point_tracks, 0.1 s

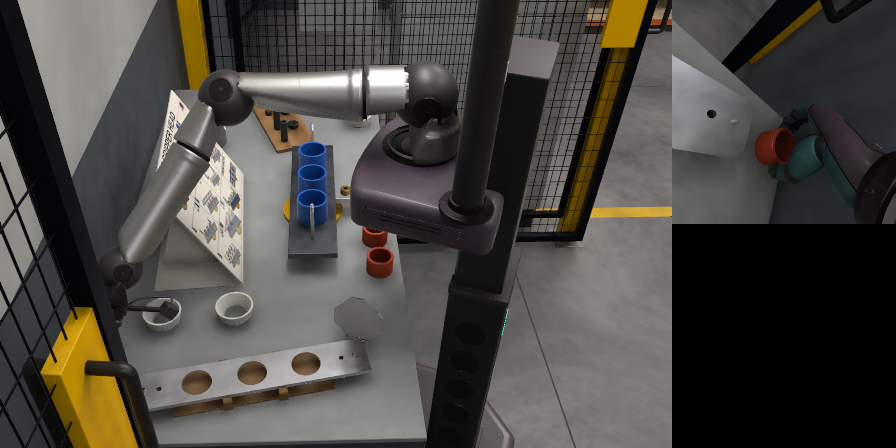R -433 301 1192, -31 72 62, -9 63 -77, 53, tips 15 12 124, 24 81 125, 6 80 125, -10 42 56, -22 41 51. Base. Camera 1033, 0 -77 -63
0: (99.5, 350.5, 1.117)
1: (101.3, 374.1, 1.220)
2: (86.0, 407.8, 1.164)
3: (0.015, 0.012, 0.124)
4: (0.024, 0.081, 0.125)
5: (0.006, 0.080, 0.125)
6: (-0.010, 0.042, 0.056)
7: (-0.022, 0.041, 0.051)
base: (0.000, 0.000, 0.000)

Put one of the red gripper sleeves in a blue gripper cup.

0: (98.7, 340.1, 1.103)
1: (99.0, 368.1, 1.200)
2: (86.6, 394.9, 1.155)
3: (0.015, 0.027, 0.122)
4: (0.023, 0.072, 0.125)
5: (0.006, 0.073, 0.124)
7: (-0.021, 0.041, 0.052)
